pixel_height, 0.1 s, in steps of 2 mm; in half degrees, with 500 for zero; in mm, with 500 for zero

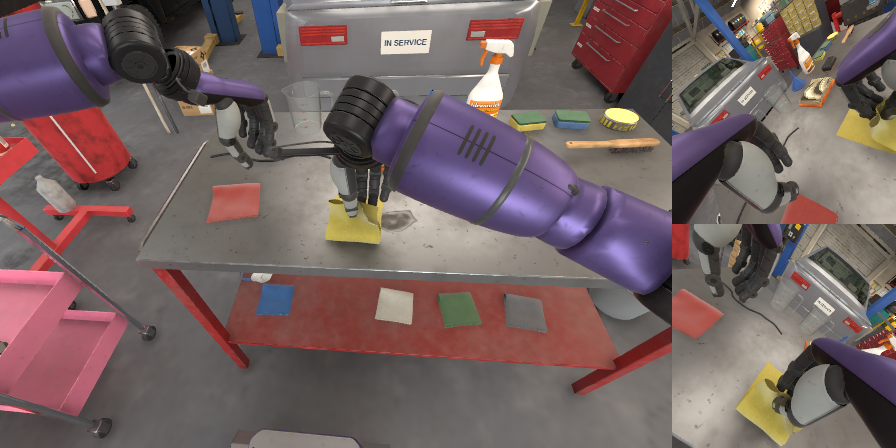R 7 544 541, 0 100 -7, 8 7 99, 0, tips 27 71 216, 37 95 219, 7 90 217, -21 95 212, -48 92 191. L -237 476 677, 0 100 0, -57 0 -82, 34, tips 26 -52 217, 37 -112 219, 7 -112 219, -22 -113 213, -49 -116 191. Camera 1506, -5 75 66, 100 6 0

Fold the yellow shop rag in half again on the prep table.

R353200474487501502500t501519493i499486495m500498499r500500500l500500500 L254153515500500500501t500500500i500500500r500500501
